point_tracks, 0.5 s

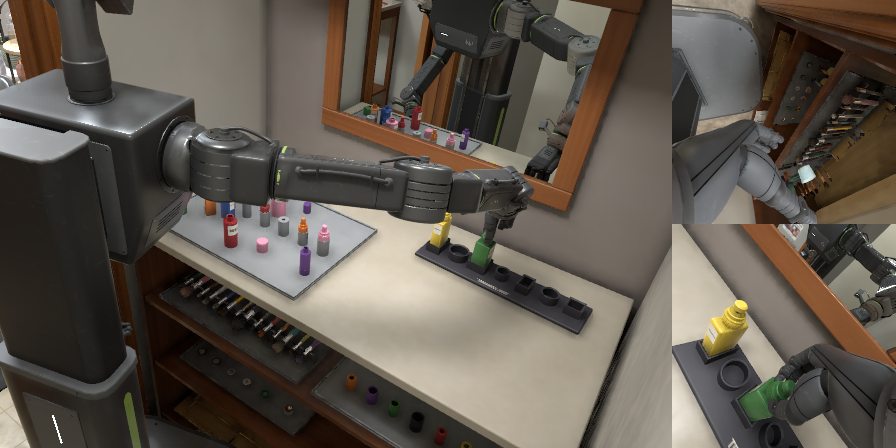R 344 29 1262, -8 84 54, 33 -49 81, 18, tips 13 24 104, 20 54 105, 5 53 105, -8 34 51, -17 33 46. L -495 198 1267, 92 -33 22, -18 -83 -52, 81, tips 13 10 103, 18 -89 104, 3 -90 105, -11 -90 102, -24 -88 86. Base. Camera 1621, 8 -83 -56
0: (500.0, 189.4, 1.198)
1: (486.3, 239.9, 1.247)
2: (488.1, 231.5, 1.277)
3: (0.013, 0.024, 0.104)
4: (0.020, 0.054, 0.105)
5: (0.005, 0.053, 0.105)
6: (-0.008, 0.034, 0.051)
7: (-0.017, 0.033, 0.046)
10: (63.0, 330.0, 1.240)
11: (108.5, 293.1, 1.241)
12: (125.4, 326.4, 1.293)
13: (0.013, 0.010, 0.103)
14: (0.018, -0.089, 0.104)
15: (0.003, -0.090, 0.105)
16: (-0.011, -0.090, 0.102)
17: (-0.024, -0.088, 0.086)
base: (0.000, 0.000, 0.000)

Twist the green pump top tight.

0: (499.5, 189.2, 1.196)
1: (481.8, 235.3, 1.260)
2: (491.0, 234.8, 1.264)
3: (0.015, 0.044, 0.098)
4: (0.019, 0.045, 0.102)
5: (0.005, 0.043, 0.101)
6: (-0.009, 0.034, 0.048)
7: (-0.018, 0.034, 0.043)
10: (62.8, 330.1, 1.240)
11: (108.3, 293.2, 1.240)
12: (125.3, 326.5, 1.293)
